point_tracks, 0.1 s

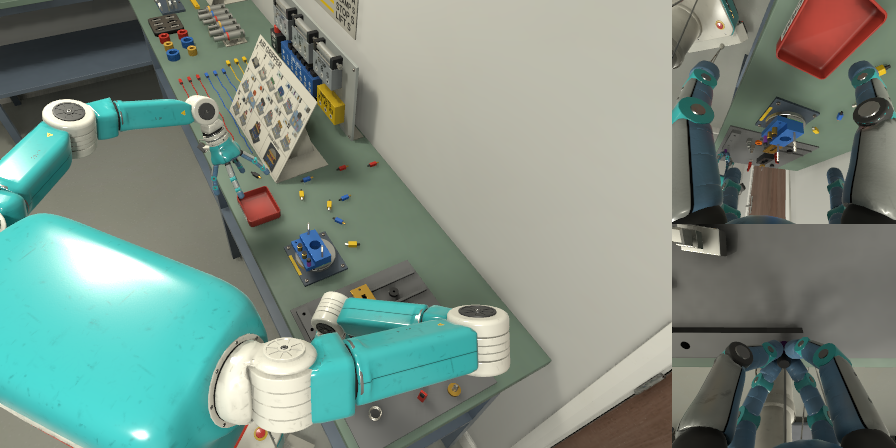R -14 313 1061, -3 64 77, -30 73 -61, 9, tips 0 -11 124, 10 0 124, 0 12 124, -12 0 123. L -255 -115 1232, 34 76 55, -15 -53 83, 126, tips 0 73 123, 73 0 123, 0 -73 123, -73 0 123. Base. Camera 1057, 3 -63 -77
0: (330.5, 334.9, 0.968)
1: (331.0, 352.4, 1.069)
2: (327.2, 363.7, 1.052)
3: (0.000, -0.011, 0.124)
4: (0.010, 0.000, 0.124)
5: (0.000, 0.012, 0.124)
6: (-0.012, 0.000, 0.123)
10: (218.9, 142.1, 1.166)
11: (240.8, 168.8, 1.293)
12: (239.7, 193.4, 1.171)
13: (0.000, 0.073, 0.123)
14: (0.073, 0.000, 0.123)
15: (0.000, -0.073, 0.123)
16: (-0.073, 0.000, 0.123)
base: (0.000, 0.000, 0.000)

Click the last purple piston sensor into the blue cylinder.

0: (330.6, 333.4, 0.963)
1: (330.6, 352.9, 1.061)
2: (327.9, 360.7, 1.049)
3: (0.000, 0.000, 0.117)
4: (-0.006, 0.000, 0.114)
5: (0.000, -0.004, 0.114)
6: (0.002, 0.000, 0.114)
10: (218.9, 142.1, 1.166)
11: (240.9, 168.7, 1.293)
12: (239.7, 193.3, 1.171)
